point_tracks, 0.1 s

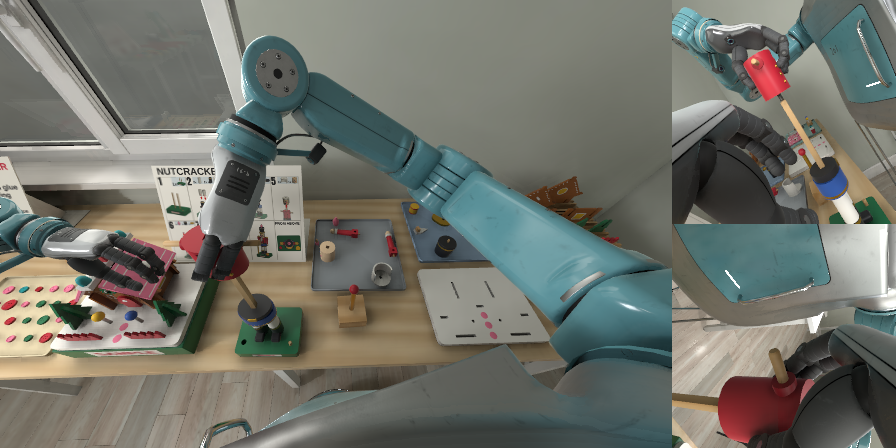R -162 37 307, -55 56 62, 2 75 -66, 44, tips 16 16 124, 24 75 125, 7 75 125. L -342 98 398, 54 69 48, -84 44 32, 43, tips 15 -18 124, 24 -76 126, 7 -76 126. Base. Head -16 48. Camera 623, 0 -67 -74
0: (243.0, 193.5, 0.233)
1: (224.1, 232.0, 0.328)
2: (208.9, 270.7, 0.286)
3: (0.016, 0.016, 0.124)
4: (0.024, 0.075, 0.125)
5: (0.007, 0.075, 0.125)
10: (67.4, 233.2, 0.341)
11: (132.9, 284.4, 0.408)
12: (152.9, 271.8, 0.388)
13: (0.015, -0.018, 0.124)
14: (0.024, -0.076, 0.126)
15: (0.007, -0.076, 0.126)
base: (0.000, 0.000, 0.000)
head: (-0.279, 0.839)

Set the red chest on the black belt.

0: (244.5, 196.1, 0.235)
1: (223.8, 237.5, 0.325)
2: (212.4, 267.0, 0.293)
3: (0.016, 0.037, 0.121)
4: (0.023, 0.064, 0.123)
5: (0.006, 0.064, 0.122)
10: (67.4, 233.2, 0.341)
11: (133.0, 284.4, 0.409)
12: (152.8, 271.8, 0.388)
